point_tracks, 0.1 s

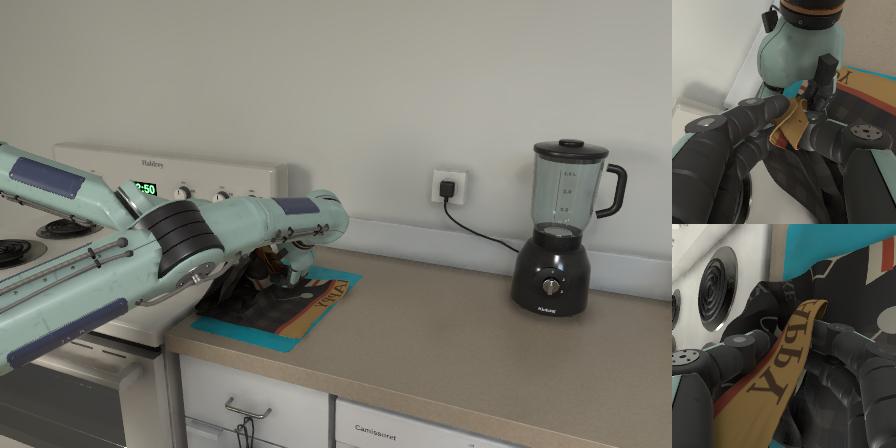R -145 94 1232, -43 39 82, 65 76 -2, 28, tips 0 -25 177, 15 25 178, -15 26 178. L -181 31 1090, 53 18 83, 30 87 -39, 0, tips 0 10 176, 15 -4 177, -15 -6 178. Camera 569, 1 -95 -32
0: (291.0, 245.5, 1.134)
1: (265.5, 255.9, 1.232)
2: (278.8, 271.8, 1.231)
3: (0.000, -0.025, 0.177)
4: (0.015, 0.025, 0.178)
5: (-0.015, 0.026, 0.178)
10: (203.3, 227.8, 0.991)
11: (247.7, 242.4, 1.086)
12: (245.4, 233.7, 1.094)
13: (0.000, 0.010, 0.176)
14: (0.015, -0.004, 0.177)
15: (-0.015, -0.006, 0.178)

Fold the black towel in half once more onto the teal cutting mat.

0: (292.1, 246.7, 1.134)
1: (267.9, 258.7, 1.232)
2: (278.4, 271.2, 1.231)
3: (0.000, -0.020, 0.177)
4: (0.015, 0.019, 0.178)
5: (-0.015, 0.020, 0.178)
10: (203.3, 227.7, 0.991)
11: (247.7, 242.3, 1.086)
12: (245.4, 233.7, 1.094)
13: (0.000, -0.013, 0.164)
14: (0.015, 0.010, 0.169)
15: (-0.015, 0.014, 0.168)
